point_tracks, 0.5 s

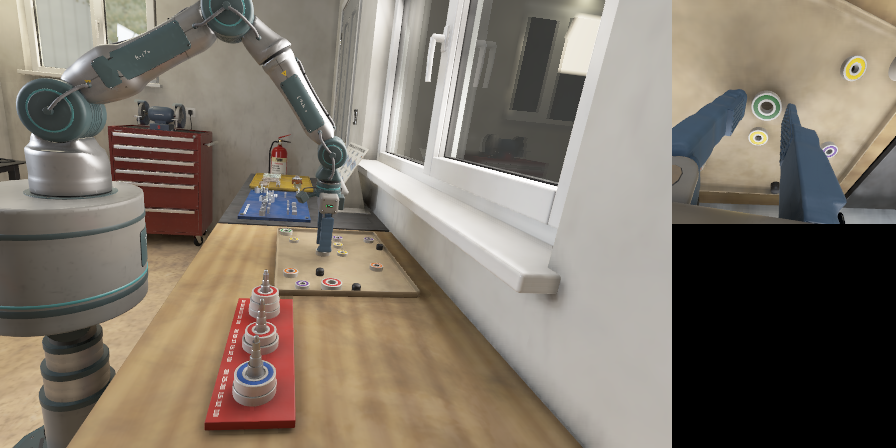R -37 47 1008, -11 92 37, -12 -38 92, 46. Base. Camera 1156, 9 -96 -27
0: (326.0, 199.0, 0.963)
1: (322.7, 245.1, 0.978)
2: (320.7, 234.9, 1.038)
base: (0.000, 0.000, 0.000)

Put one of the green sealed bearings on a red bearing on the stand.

0: (325.0, 205.4, 0.967)
1: (321.9, 251.2, 0.982)
2: (319.9, 240.7, 1.042)
